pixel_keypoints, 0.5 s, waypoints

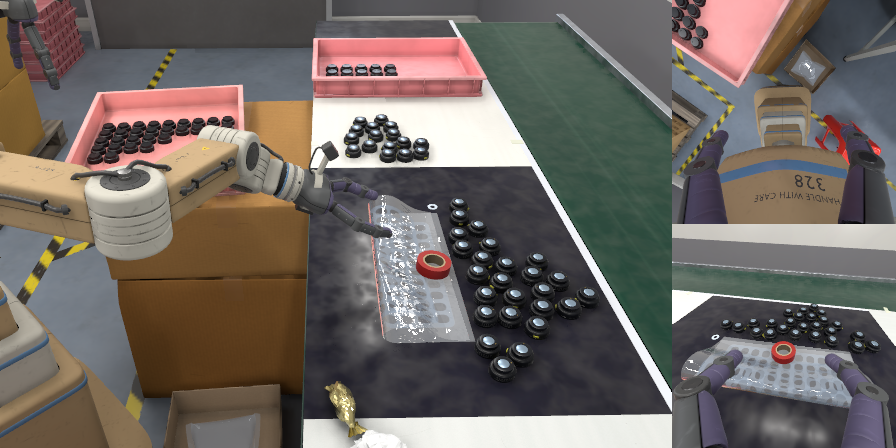R 69 -20 1033, 89 29 36, 14 57 -81, 96, tips 0 -57 146, 0 56 146. L -543 -276 1104, 0 83 56, 72 39 -58, 126, tips 0 75 146, 0 -74 147. Camera 1457, 0 -82 -57

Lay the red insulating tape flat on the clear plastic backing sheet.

done
